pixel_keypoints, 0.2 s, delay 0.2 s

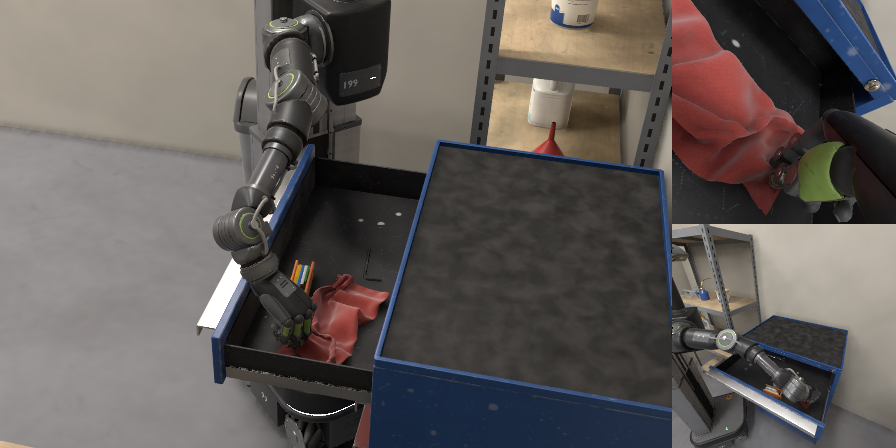R -75 192 1627, -10 85 51, 88 31 -35, 0, tips 18 49 111, 26 62 113, 6 59 113, -12 41 95, -23 36 70. Camera 1976, 2 -81 -58

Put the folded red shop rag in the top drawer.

R457588501447671501457677501t504518491i499494499m500496498r500499500l500500499
